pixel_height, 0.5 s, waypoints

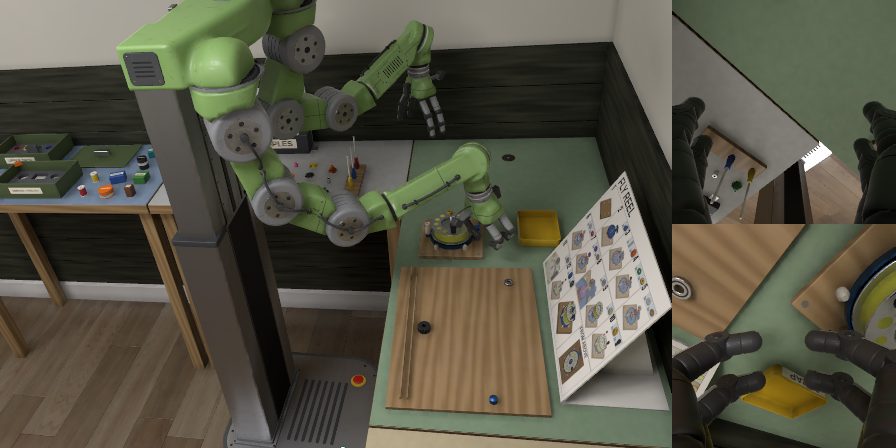R 267 973 1245, 22 96 15, -55 0 84, 31, tips 19 -23 131, 18 23 130, -18 24 130, -18 -23 130. L 146 862 1670, 0 100 0, 54 0 -84, 126, tips 18 74 147, 18 -74 147, -18 -74 147, -18 74 147. Base. Camera 1041, -7 58 81, 99 12 0

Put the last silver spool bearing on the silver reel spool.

R515268042503497495500t499500499i500500500m500500500r500500500 L420122179 B500500500
